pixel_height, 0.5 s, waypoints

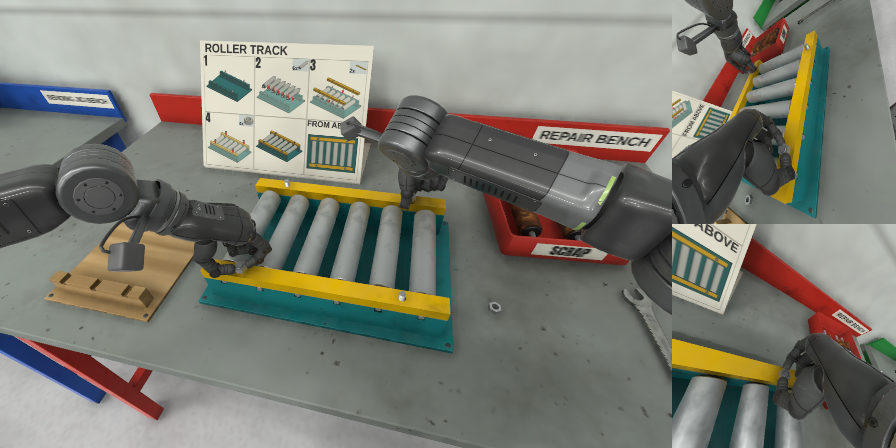R 132 394 459, 0 100 1, 51 -1 86, 5, tips 17 32 106, 18 60 108, 7 45 63, -10 42 56, -22 42 51. L -161 395 302, 1 100 0, -92 1 -39, 5, tips 17 -32 106, 18 -60 108, 7 -45 63, -10 -42 56, -22 -42 51. Base. Camera 464, -2 70 71, 100 3 0

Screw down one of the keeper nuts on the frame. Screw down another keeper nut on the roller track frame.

R409200070499564500495t500503498i501493497m500500500r500499500l500500500 L242268069500564500495t500495497i501507497m500501500r500500500l501501501 B500500500
